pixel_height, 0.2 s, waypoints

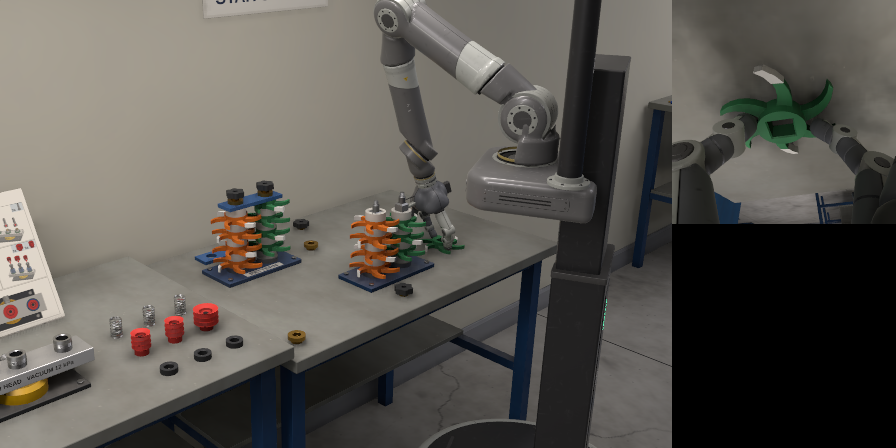R 297 874 2230, 27 95 15, -40 -3 91, 55, tips 0 -40 176, 30 125 157, 0 38 178, -30 125 157. Base. Camera 903, 0 35 94, 100 -1 0

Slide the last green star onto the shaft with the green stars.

R439237025500500500482t500505500i500500500m500495500r500500500 B500500500
